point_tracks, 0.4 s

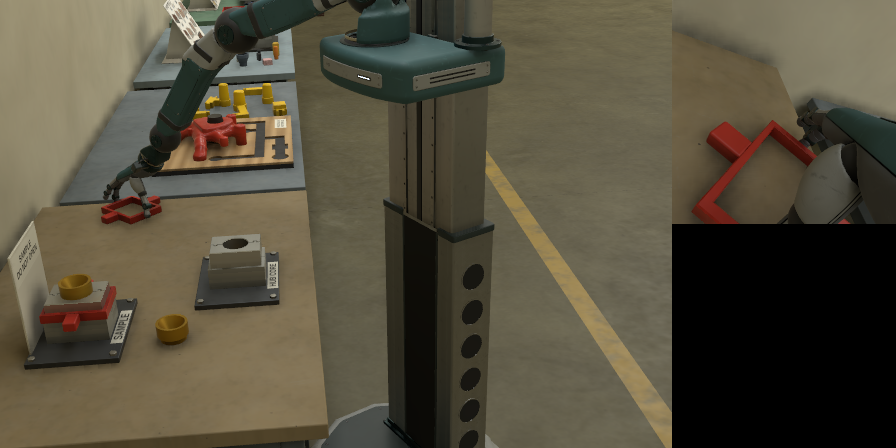R -526 -39 2128, -6 94 32, -80 -24 55, 96, tips 17 -17 119, 24 133 107, 4 114 123. Base. Camera 831, -4 -91 -41
0: (128.8, 162.3, 2.089)
1: (145.0, 213.0, 2.096)
2: (114.7, 202.5, 2.160)
3: (0.017, -0.017, 0.119)
4: (0.024, 0.133, 0.107)
5: (0.004, 0.114, 0.123)
base: (0.000, 0.000, 0.000)

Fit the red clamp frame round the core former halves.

0: (128.0, 157.8, 2.084)
1: (144.3, 208.5, 2.091)
2: (114.0, 198.3, 2.155)
3: (0.015, 0.004, 0.125)
5: (0.005, 0.095, 0.126)
